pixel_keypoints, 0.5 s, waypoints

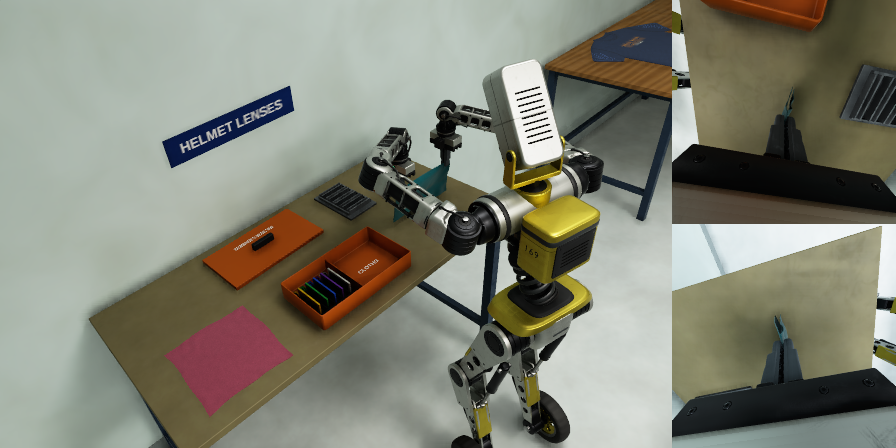R 406 -231 1966, 11 78 61, 64 42 -65, 3. L 224 -121 1857, 11 79 61, -63 -41 65, 3. Base. Camera 1215, -11 -79 -61

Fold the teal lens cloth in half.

R621400503616439505623444501 L575442502572481504580486500 B500500500
